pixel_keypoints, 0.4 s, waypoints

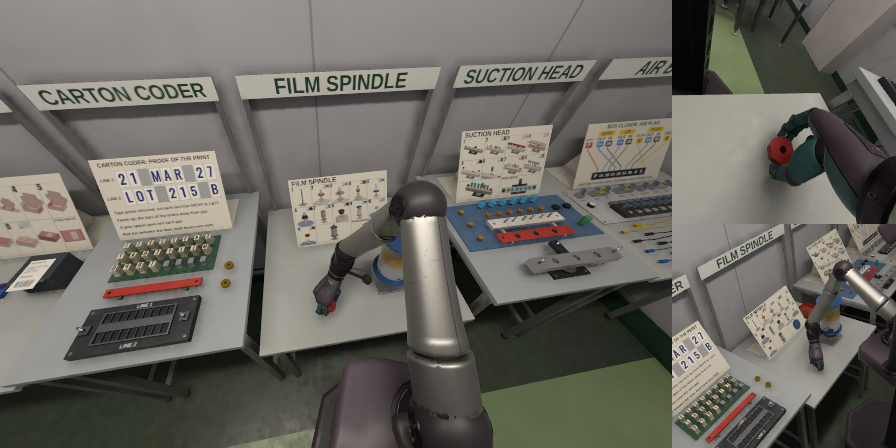R -22 297 817, 0 67 74, -62 58 -52, 41, tips 15 18 125, 24 74 126, 6 74 126, -10 40 66, -21 40 60. Base. Head 13 48. Camera 826, 0 -67 -74

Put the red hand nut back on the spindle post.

R492597494497612489490626501t503536488i498481495m499481493r500500495l500500497 B500500500 E500500
